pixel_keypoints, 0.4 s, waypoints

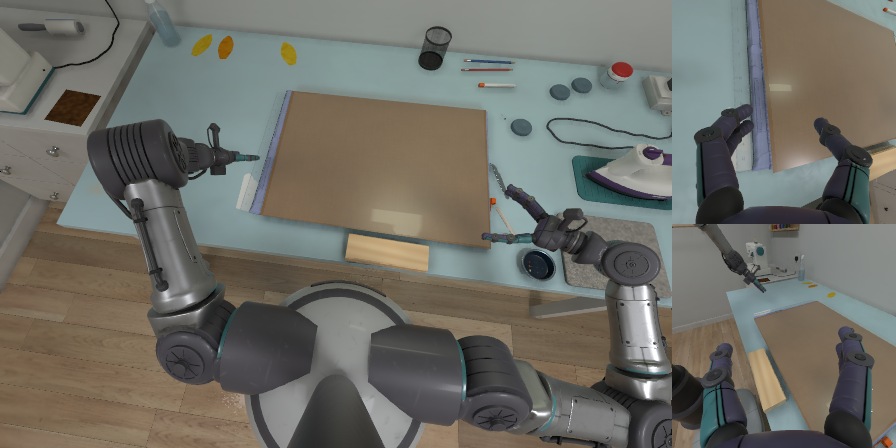R 277 -18 508, -80 -42 42, 55 -79 26, 83, tips 0 -50 96, 8 49 97, -8 49 97. L -216 -160 723, 47 -19 86, 88 15 -44, 50, tips 0 31 96, 8 -30 97, -8 -30 97. Camera 758, 0 -37 -93

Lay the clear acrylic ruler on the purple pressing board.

R743531500 L390394599434397596411400590t500500500i500499500m500499500
